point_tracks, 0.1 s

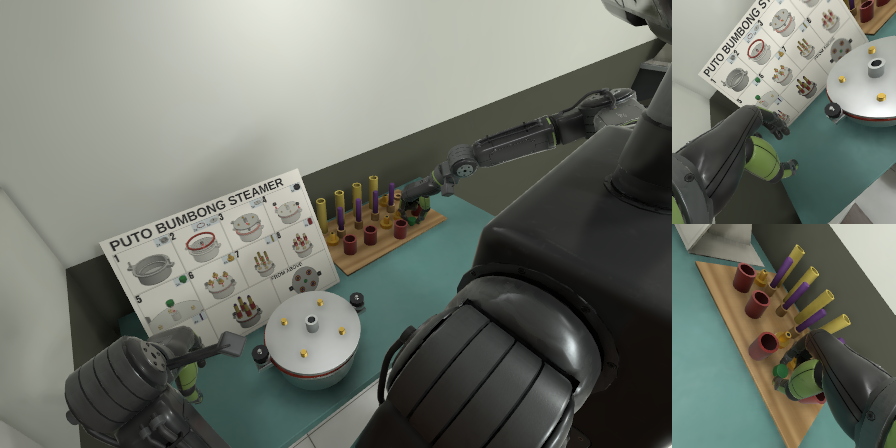R 222 -15 982, 6 78 62, -93 -19 32, 8, tips 15 31 124, 15 65 125, 7 44 65, -10 40 58, -21 40 53. L -216 239 522, 5 78 62, 35 57 -75, 41, tips 15 -19 124, 23 -75 125, 6 -75 125, -10 -40 66, -22 -39 60. Base. Camera 1470, -6 -78 -62
0: (415.2, 182.7, 0.908)
1: (416.4, 218.9, 0.978)
2: (406.6, 217.1, 0.987)
3: (0.015, 0.031, 0.124)
4: (0.015, 0.065, 0.125)
5: (0.007, 0.044, 0.065)
6: (-0.010, 0.040, 0.058)
7: (-0.021, 0.040, 0.053)
10: (166.5, 332.4, 0.447)
11: (195.5, 396.5, 0.499)
12: (193.9, 360.8, 0.544)
13: (0.015, -0.019, 0.124)
14: (0.023, -0.075, 0.125)
15: (0.006, -0.075, 0.125)
16: (-0.010, -0.040, 0.066)
17: (-0.022, -0.039, 0.060)
base: (0.000, 0.000, 0.000)

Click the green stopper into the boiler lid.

0: (415.7, 175.9, 0.894)
1: (415.5, 212.8, 0.966)
2: (408.5, 211.6, 0.972)
3: (0.016, 0.038, 0.122)
4: (0.016, 0.057, 0.123)
5: (0.006, 0.044, 0.064)
6: (-0.010, 0.041, 0.058)
7: (-0.021, 0.040, 0.052)
10: (166.6, 332.3, 0.447)
11: (195.6, 396.5, 0.499)
12: (194.0, 360.6, 0.544)
14: (0.023, -0.074, 0.125)
17: (-0.021, -0.039, 0.060)
